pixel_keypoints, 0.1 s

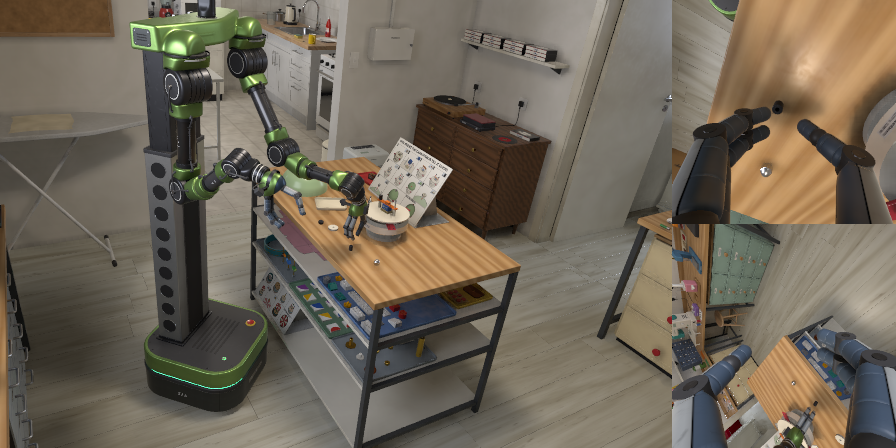R -141 -22 1662, 49 86 12, -80 39 46, 72, tips 0 -45 145, 12 44 147, -12 44 147. L 73 40 2134, -13 90 42, 62 -25 74, 29, tips 0 23 145, 12 -23 147, -12 -23 146. Base. Camera 1093, 9 -88 -47

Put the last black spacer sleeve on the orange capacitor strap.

R434437500466478499442497501t500500500i500500500m500500500 L520480501519518498513522502t500499500i500500500m500500500 B500500500
